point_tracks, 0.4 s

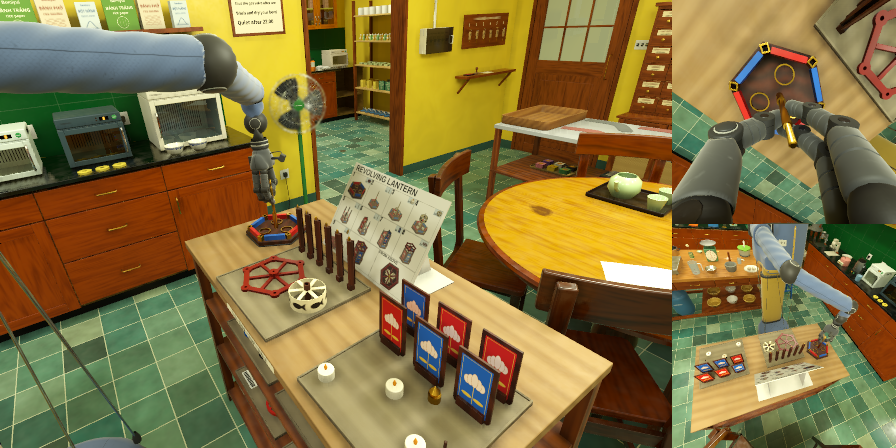R -237 -92 1397, 11 93 36, -27 38 -89, 0, tips 0 -9 176, 15 10 178, -15 1 174. Base. Camera 679, -5 -89 -45
0: (262.4, 164.0, 1.354)
1: (269.5, 196.2, 1.406)
2: (267.1, 198.0, 1.388)
3: (0.000, -0.009, 0.176)
4: (0.015, 0.010, 0.178)
5: (-0.015, 0.001, 0.174)
base: (0.000, 0.000, 0.000)

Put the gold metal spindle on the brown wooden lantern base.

0: (266.7, 162.8, 1.361)
1: (272.6, 195.7, 1.407)
2: (267.3, 196.6, 1.398)
3: (0.000, 0.006, 0.168)
4: (0.015, -0.011, 0.167)
5: (-0.015, -0.006, 0.171)
